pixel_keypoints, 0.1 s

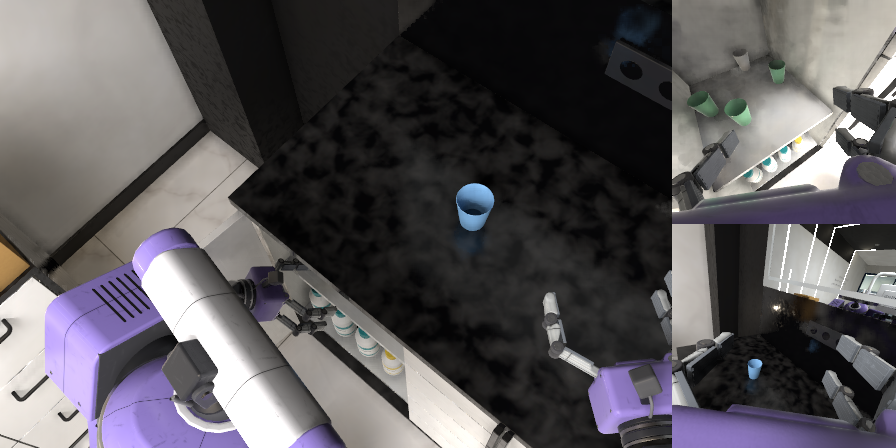R 332 81 847, -7 -85 53, 99 -11 -4, 128. L -37 146 1489, 85 1 53, 34 75 -56, 128. Camera 2070, -11 -45 -88

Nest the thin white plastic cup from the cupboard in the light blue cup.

R796737500707606500828587500 L448604518510633517483556516
